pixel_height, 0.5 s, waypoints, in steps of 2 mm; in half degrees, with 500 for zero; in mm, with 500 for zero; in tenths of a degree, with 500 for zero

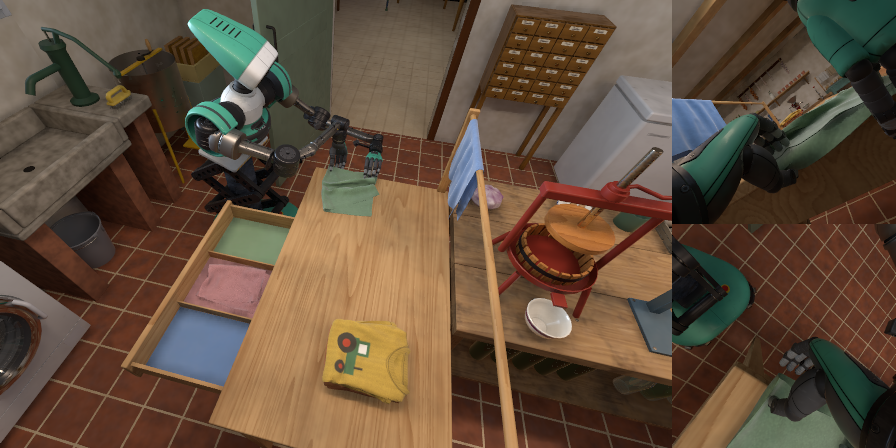R 26 942 1132, -14 75 -65, 16 66 73, 49, tips 15 15 124, 21 79 125, 4 80 126, -12 80 122, -28 82 109. L 184 937 1077, -17 64 -75, 15 77 63, 34, tips 15 -21 124, 21 -71 125, 4 -70 125, -13 -71 122, -27 -72 109. Base. Camera 1732, 4 76 64, 100 -5 0

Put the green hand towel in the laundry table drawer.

R331168394501500500485t500508500i500500500m500500500r499500500l500500500 L366174402542500490476t501485497i500510498m500505499r500508500l500508500 B500500500
